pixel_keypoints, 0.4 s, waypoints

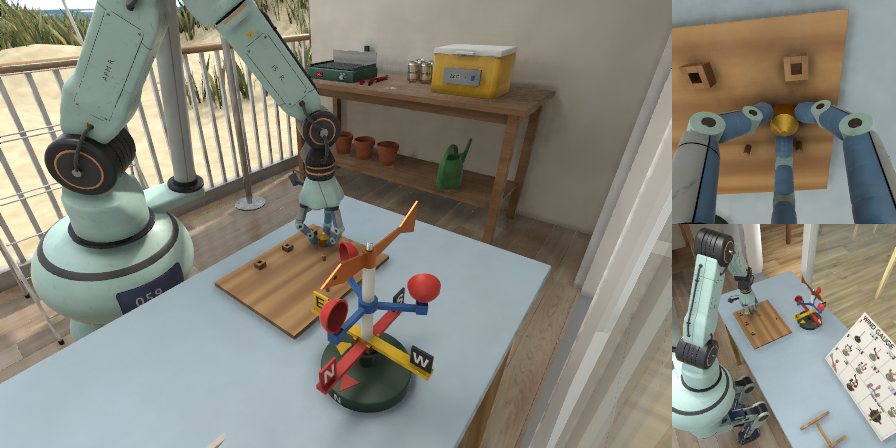R -29 29 839, 2 86 51, 96 -15 22, 25, tips 0 -20 146, 17 10 147, -18 11 146. Base. Camera 1240, -2 -86 -51

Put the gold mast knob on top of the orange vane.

R484446500481519502492516498t500509497i487492494m512493495 B500500500
